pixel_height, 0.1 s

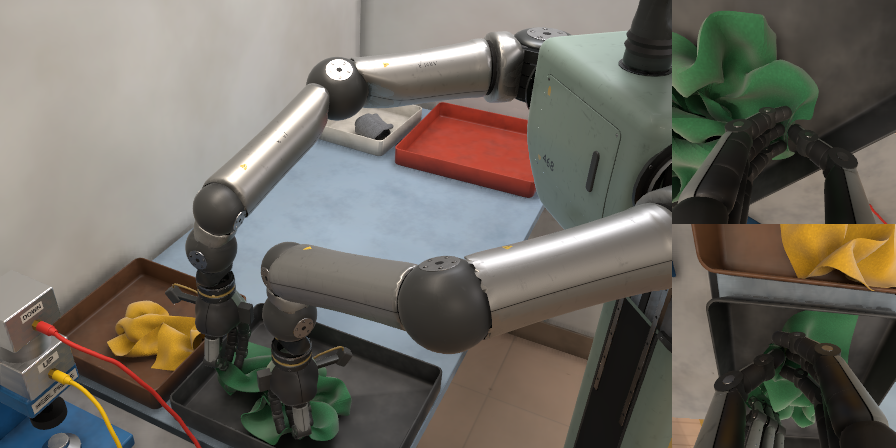R -187 853 844, 0 100 0, 31 0 95, 0, tips 0 -8 143, 23 -3 144, 0 10 148, -23 0 145. L -65 892 741, 0 100 0, 34 0 -94, 2, tips 0 13 144, 23 -1 146, 0 -6 147, -23 -2 146. Base. Camera 933, 0 56 83, 100 0 0

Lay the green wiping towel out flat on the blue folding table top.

R224358080500500500499t500508496i500500500m500490496r500498499 L294422043500500500498t500494498i500503499m500506498r500502499 B500500500
